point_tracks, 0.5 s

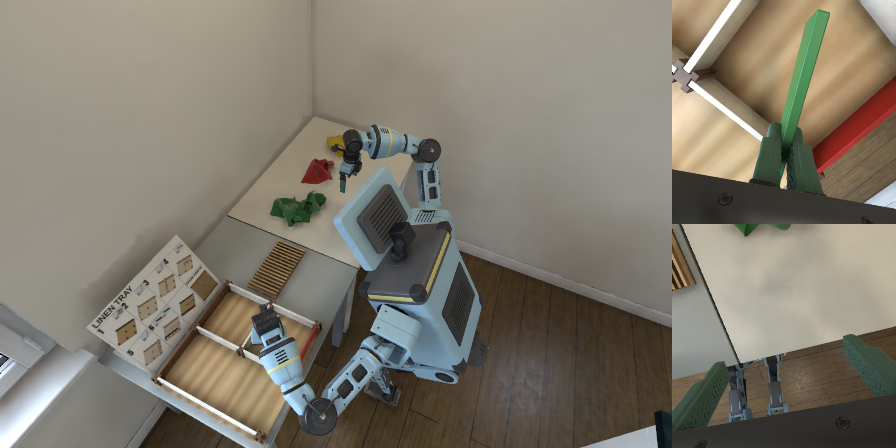R 55 -182 1551, -4 64 77, 45 -67 59, 110. L -224 430 1284, -4 61 79, 100 -4 8, 7. Base. Camera 2191, 4 -64 -77
0: (349.9, 158.4, 1.459)
1: (341.2, 189.7, 1.513)
2: (354.3, 171.2, 1.589)
10: (267.8, 332.0, 1.189)
11: (275.4, 344.5, 1.285)
12: (267.6, 345.1, 1.282)
base: (0.000, 0.000, 0.000)

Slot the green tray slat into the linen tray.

0: (349.9, 158.4, 1.459)
1: (341.3, 189.7, 1.513)
2: (354.3, 171.2, 1.589)
10: (268.0, 367.4, 1.116)
11: (275.4, 378.7, 1.210)
12: (269.7, 377.1, 1.213)
